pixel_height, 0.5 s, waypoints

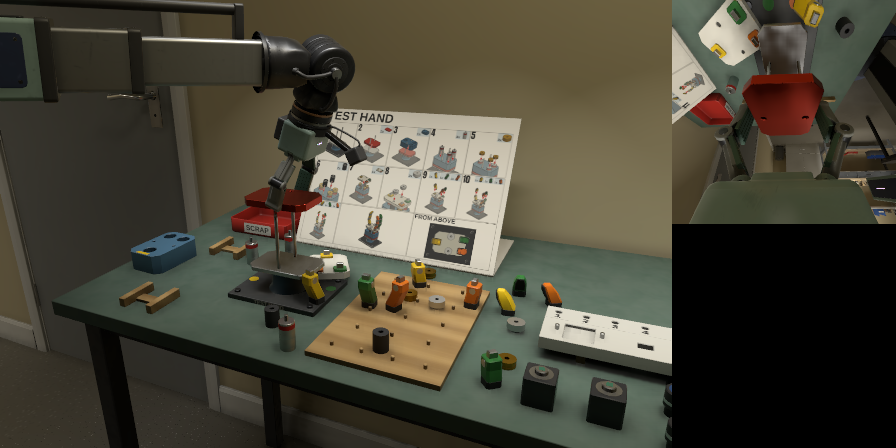R -86 280 896, -30 94 15, -45 0 -90, 78. Base. Camera 456, -1 35 94, 100 2 0

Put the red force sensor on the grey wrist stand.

R289228119500499500490 B500500500
